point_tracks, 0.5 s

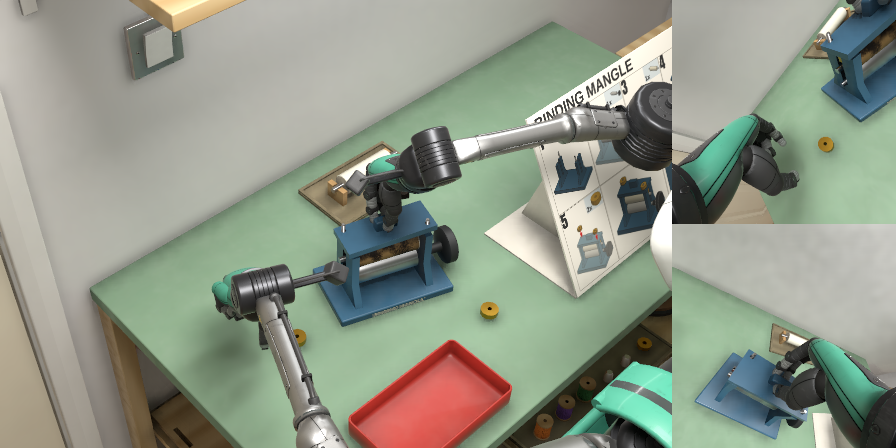R 71 -9 1444, -1 71 70, -38 -65 66, 8, tips 15 34 125, 27 56 126, 8 57 125, -10 41 57, -21 41 52. L -110 145 1393, -1 71 70, 33 66 -67, 27, tips 15 -18 124, 15 -76 126, 7 -44 74, -10 -41 66, -22 -39 59. Base. Camera 1967, 1 -71 -70
0: (387.3, 154.4, 1.360)
1: (387.5, 222.8, 1.435)
2: (379.7, 210.6, 1.453)
3: (0.015, 0.034, 0.125)
4: (0.027, 0.056, 0.126)
5: (0.008, 0.057, 0.125)
6: (-0.010, 0.041, 0.057)
7: (-0.021, 0.041, 0.052)
10: (253.0, 267.4, 1.309)
11: (262.0, 337.0, 1.378)
12: (252.8, 313.0, 1.409)
13: (0.015, -0.018, 0.124)
14: (0.015, -0.076, 0.126)
15: (0.007, -0.044, 0.074)
16: (-0.010, -0.041, 0.066)
17: (-0.022, -0.039, 0.059)
base: (0.000, 0.000, 0.000)

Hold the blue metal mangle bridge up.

0: (388.0, 145.5, 1.349)
1: (387.0, 213.1, 1.426)
2: (381.2, 204.4, 1.439)
3: (0.020, 0.070, 0.107)
4: (0.019, 0.036, 0.117)
5: (0.005, 0.042, 0.117)
6: (-0.011, 0.042, 0.057)
7: (-0.021, 0.041, 0.051)
10: (253.4, 267.4, 1.308)
11: (262.3, 337.0, 1.377)
12: (253.2, 313.0, 1.408)
17: (-0.021, -0.039, 0.060)
